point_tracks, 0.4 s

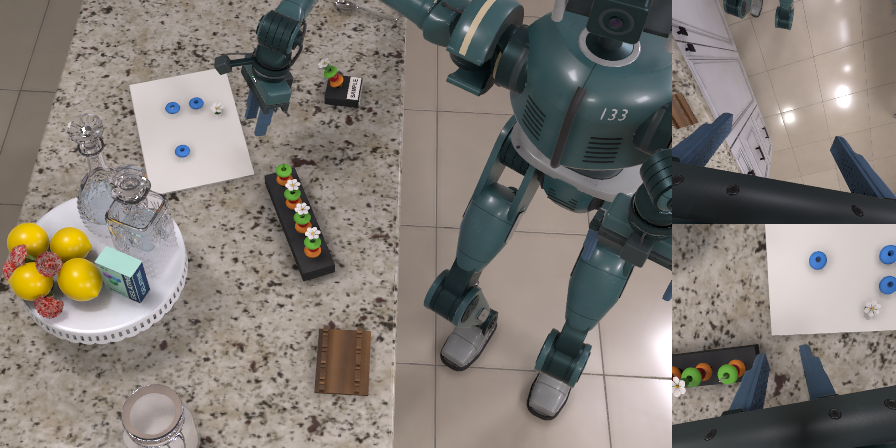R -147 -189 1829, -24 64 73, -42 -75 52, 35. L 406 64 1379, 0 56 83, 84 45 -30, 110. Base. Camera 1526, 0 -56 -83
0: (267.8, 70.9, 1.742)
1: (260.9, 130.4, 1.815)
2: (249.7, 109.7, 1.844)
10: (651.2, 220.2, 1.280)
11: (672.3, 291.5, 1.359)
12: (585.2, 247.8, 1.399)
base: (0.000, 0.000, 0.000)

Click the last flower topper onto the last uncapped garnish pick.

0: (235.5, 55.6, 1.798)
1: (229.7, 111.4, 1.878)
2: (227.0, 89.7, 1.909)
10: (651.2, 220.3, 1.280)
11: (672.4, 291.6, 1.359)
12: (585.2, 247.9, 1.399)
